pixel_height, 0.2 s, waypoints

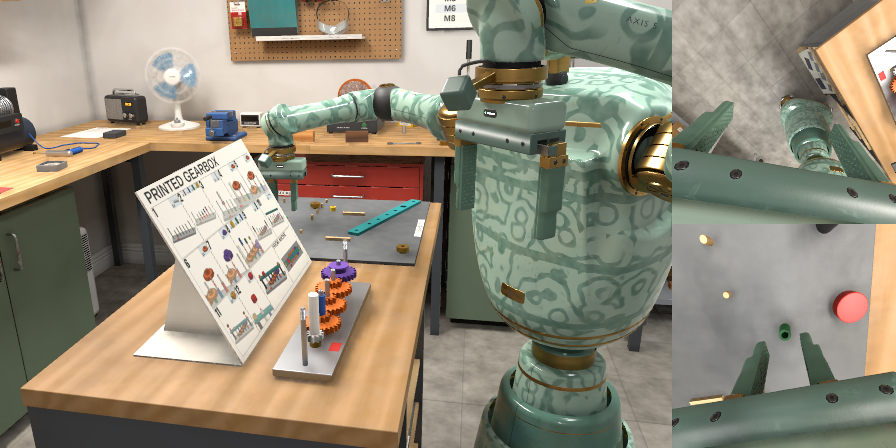R -140 431 1471, 1 100 0, -98 1 18, 37. L 173 195 622, 0 100 0, -47 0 88, 110. Base. Camera 490, -1 31 95, 100 3 0

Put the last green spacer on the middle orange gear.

R284206054500500501500 L501211295
